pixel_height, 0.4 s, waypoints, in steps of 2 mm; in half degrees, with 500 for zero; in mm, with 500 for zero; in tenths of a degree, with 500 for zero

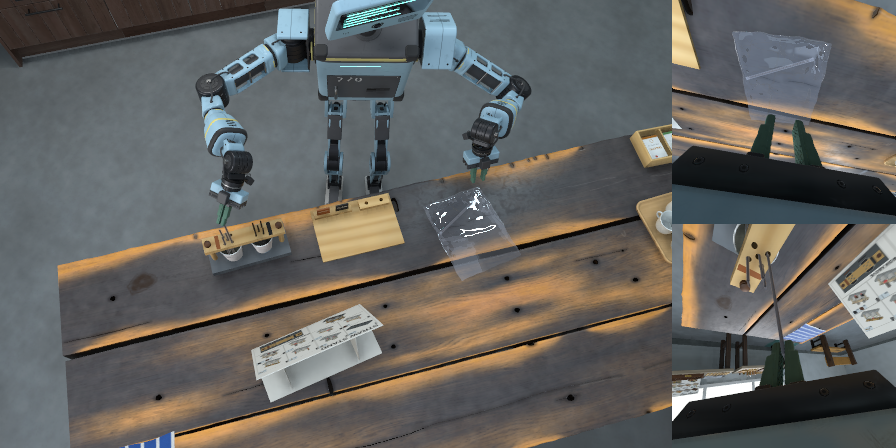R -364 1630 724, -32 72 -62, 89 1 -45, 5. L 504 1738 938, 8 94 -33, 97 0 25, 26. Base. Camera 2741, 0 92 40, 100 0 0

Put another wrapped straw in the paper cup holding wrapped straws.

R225228521500500500495 L477177502
